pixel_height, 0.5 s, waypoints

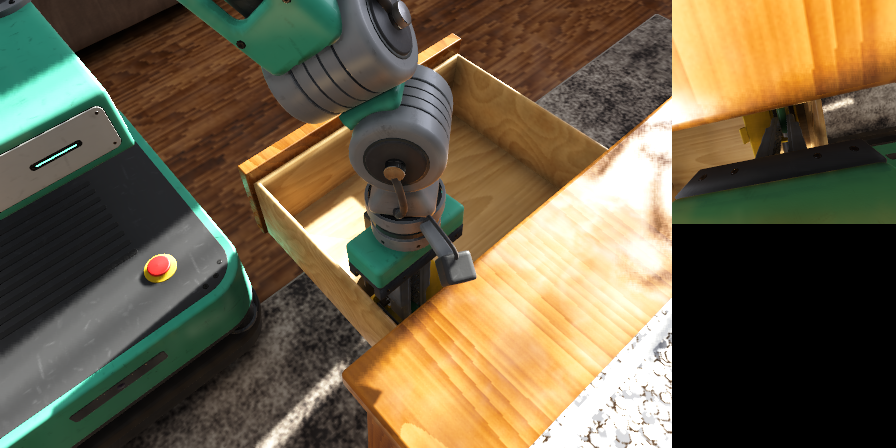R 51 540 250, 7 99 -8, -77 0 -64, 12. Camera 604, -5 83 55, 100 6 0

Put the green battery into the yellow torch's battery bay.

R407306050500500500497
